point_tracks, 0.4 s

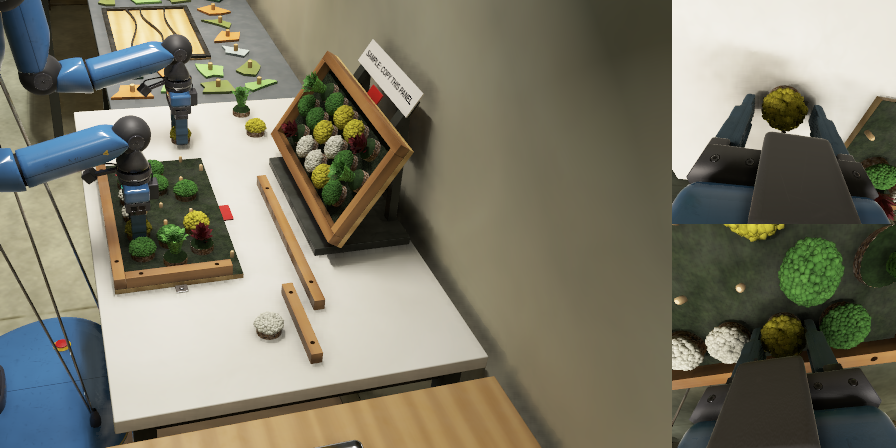R -418 10 1726, -8 83 55, 31 55 -78, 52. L -404 -237 2111, -8 83 55, 31 55 -78, 72. Base. Camera 1027, 8 -83 -55
0: (133.4, 179.0, 1.660)
1: (134.8, 218.7, 1.754)
2: (138.8, 237.5, 1.699)
10: (177.0, 88.2, 2.044)
11: (181.2, 139.4, 2.075)
12: (175.6, 123.0, 2.146)
base: (0.000, 0.000, 0.000)

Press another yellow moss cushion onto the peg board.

0: (133.8, 181.9, 1.663)
1: (135.4, 222.9, 1.752)
2: (138.7, 238.5, 1.706)
10: (177.3, 90.3, 2.047)
11: (181.2, 140.4, 2.082)
12: (176.3, 125.9, 2.145)
